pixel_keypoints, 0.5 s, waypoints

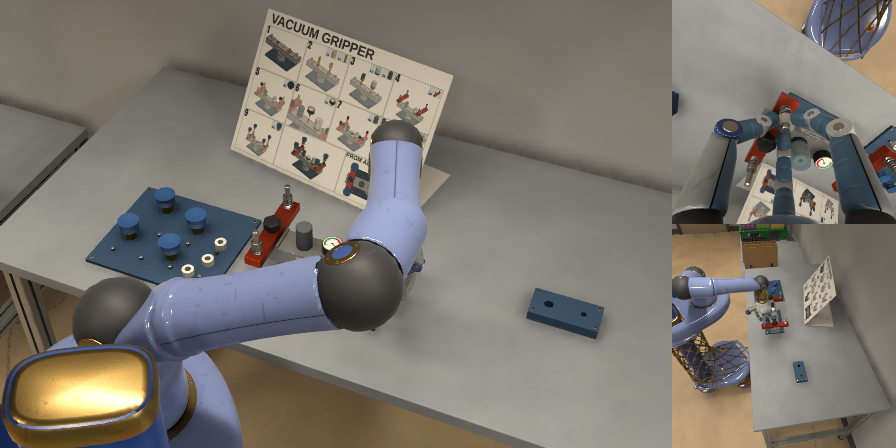R 81 77 1374, -1 73 68, -91 -28 29, 16, tips 0 -15 146, 15 9 146, -13 7 146. Base. Camera 1145, 1 -73 -68

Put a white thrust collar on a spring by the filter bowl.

R554490502556577503544571500t500508496i489494494m511495494 B500500500
